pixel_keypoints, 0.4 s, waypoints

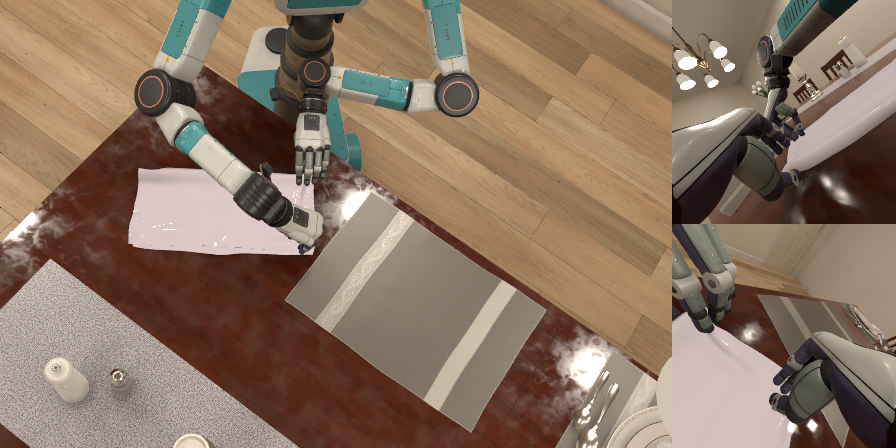R -74 24 1678, -14 40 90, 99 13 10, 5, tips 12 25 122, 21 47 119, 4 44 122, -13 48 120, -28 50 106. L -76 -111 1716, -10 88 47, -7 -48 88, 34, tips 15 -23 122, 21 -73 123, 4 -71 124, -13 -71 120, -29 -72 108. Camera 1557, 12 -40 -91

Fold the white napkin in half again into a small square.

R471482501460514501471517501t500500500i500500500m500500499r500500500 L470338490466400497466420495t500503499i500498500m500496499r500495499l501495499
